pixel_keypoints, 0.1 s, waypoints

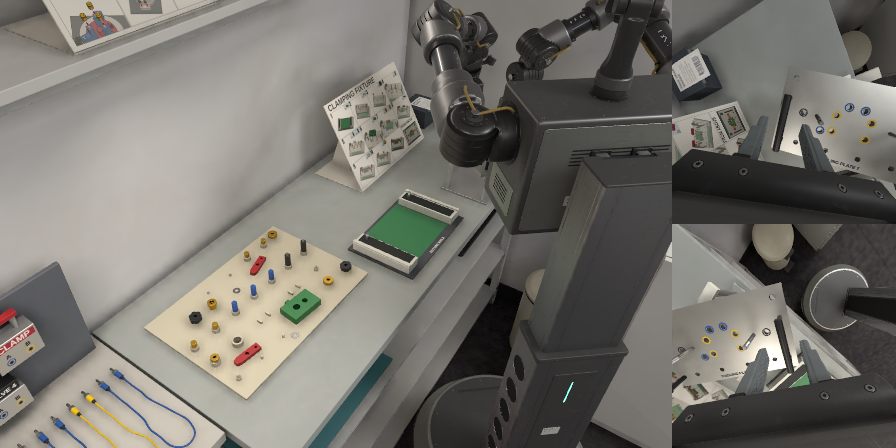R 499 -237 1583, 0 77 63, 33 60 -73, 44. L 414 -380 1755, 10 59 80, 31 74 -59, 44. Base. Camera 1043, 0 -78 -63

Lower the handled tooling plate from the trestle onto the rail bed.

R678328508 L630283509631337508622319508 B500500500
